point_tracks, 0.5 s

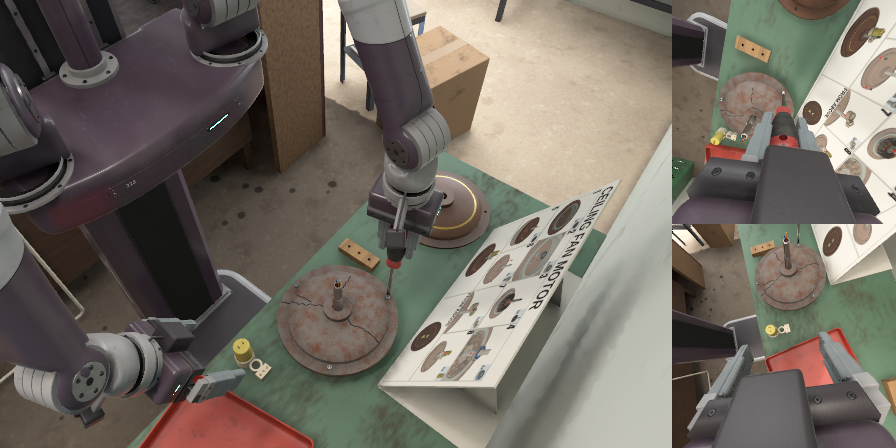R -173 176 692, 39 15 91, 73 54 -41, 94. L 97 30 798, 0 60 80, 90 34 -25, 33. Base. Camera 865, 0 -60 -80
0: (142.3, 361.6, 0.583)
1: (181.7, 326.9, 0.715)
2: (235.0, 381.4, 0.668)
10: (405.6, 192.6, 0.702)
11: (413.1, 248.3, 0.791)
12: (381.3, 236.3, 0.805)
base: (0.000, 0.000, 0.000)

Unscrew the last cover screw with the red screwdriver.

0: (142.2, 361.5, 0.583)
1: (181.6, 326.9, 0.715)
2: (234.9, 381.4, 0.668)
10: (406.8, 194.4, 0.700)
11: (405.3, 254.6, 0.784)
12: (391.4, 233.8, 0.808)
